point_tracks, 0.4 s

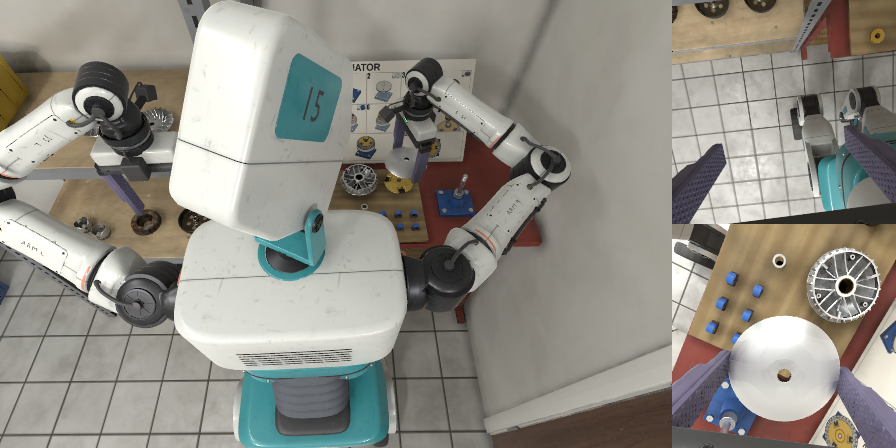R 188 -165 1005, 2 54 84, -31 -79 52, 111. L -312 -37 730, 2 55 83, 100 -5 0, 128. Base. Camera 912, -2 -55 -83
0: (412.6, 126.6, 0.904)
1: (416.2, 178.9, 0.970)
2: (395.9, 143.9, 1.039)
10: (145.8, 161.1, 0.629)
11: (211.6, 202.0, 0.730)
12: (135.0, 205.7, 0.729)
base: (0.000, 0.000, 0.000)

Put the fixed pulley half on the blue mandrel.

0: (462.4, 130.3, 0.894)
1: (461.9, 181.6, 0.962)
2: (440.1, 148.8, 1.027)
10: (145.8, 161.2, 0.629)
11: (211.6, 202.1, 0.730)
12: (134.9, 205.8, 0.729)
